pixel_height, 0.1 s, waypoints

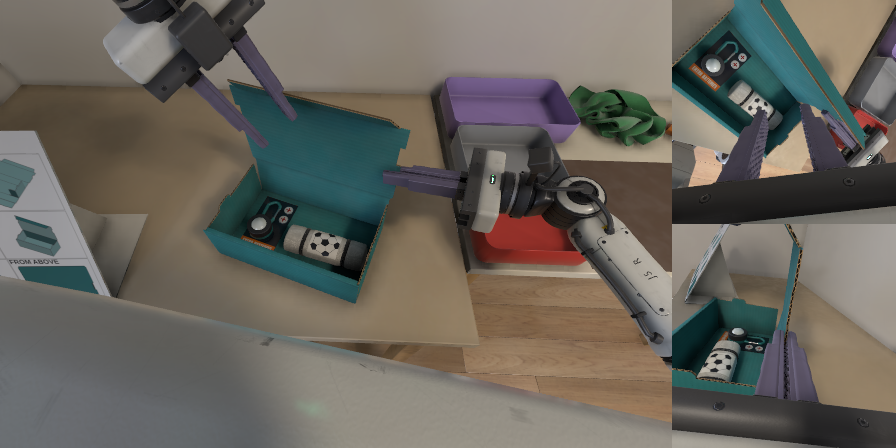R 93 389 342, -92 17 35, 36 -2 93, 2. L -82 260 315, 34 92 19, 73 -39 56, 40. Base. Head 12 58. Camera 543, 0 85 53, 100 0 0

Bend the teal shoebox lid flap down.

R390174154499500500498 L267154260496534517501 B501500500 E502499
